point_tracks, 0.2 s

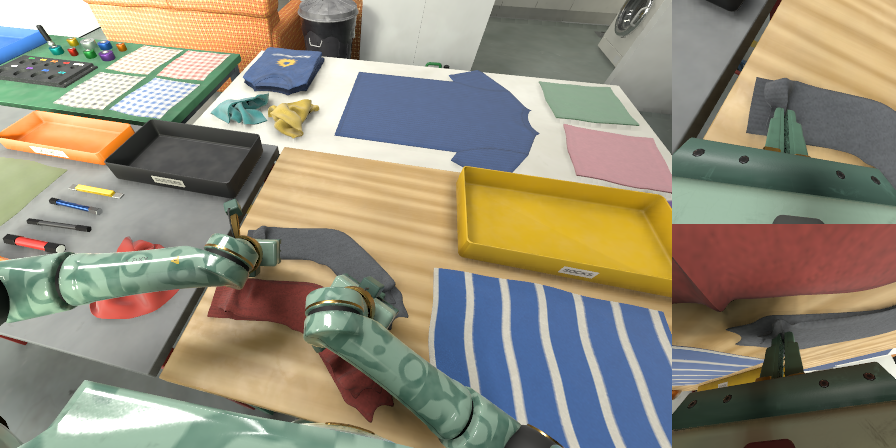R 80 142 569, 40 9 91, -78 -49 38, 4. L -163 49 642, 1 -4 100, 100 2 -1, 3. Base. Head 10 52. Camera 1405, 0 -62 -79
0: (355.5, 305.7, 0.459)
1: (380.7, 298.7, 0.564)
2: (370.6, 291.4, 0.573)
10: (244.7, 252.6, 0.522)
11: (267.3, 244.9, 0.642)
12: (257.0, 244.8, 0.642)
base: (0.000, 0.000, 0.000)
head: (0.173, 0.907)

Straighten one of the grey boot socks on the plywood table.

0: (357.4, 307.0, 0.459)
1: (384.2, 301.6, 0.562)
2: (370.2, 291.6, 0.575)
10: (242.4, 252.8, 0.524)
11: (268.7, 245.2, 0.643)
12: (251.8, 244.9, 0.644)
